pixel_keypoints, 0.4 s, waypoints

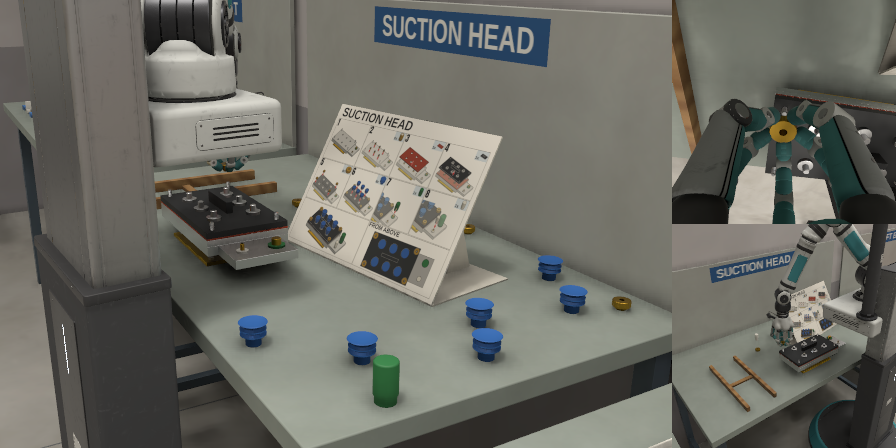R -232 -129 1646, 0 95 33, -28 31 -91, 23, tips 0 -20 146, 19 -6 146, 11 16 146, -12 16 146, -20 -7 146. Base. Camera 526, 0 -95 -31

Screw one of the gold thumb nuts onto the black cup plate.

R388344504394424500389429509t500512494i483506490m491486491r509486491l517505491 B500500500
